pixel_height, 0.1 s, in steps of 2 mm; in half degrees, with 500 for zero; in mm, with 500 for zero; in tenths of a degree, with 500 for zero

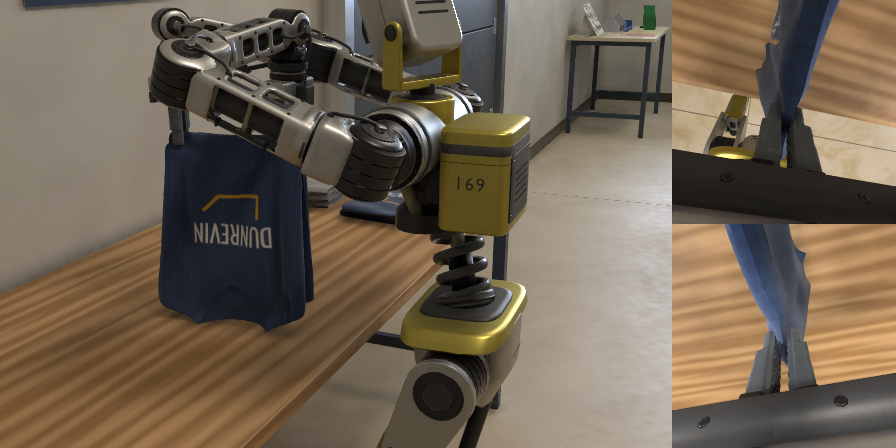R -297 308 1606, 3 100 -2, -42 0 -91, 8. L -91 308 1509, -4 100 2, 42 0 91, 7. Base. Camera 1457, 0 29 96, 100 1 0

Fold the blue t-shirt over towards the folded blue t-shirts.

R179126584500500500499 L286135584500500500497 B500500500
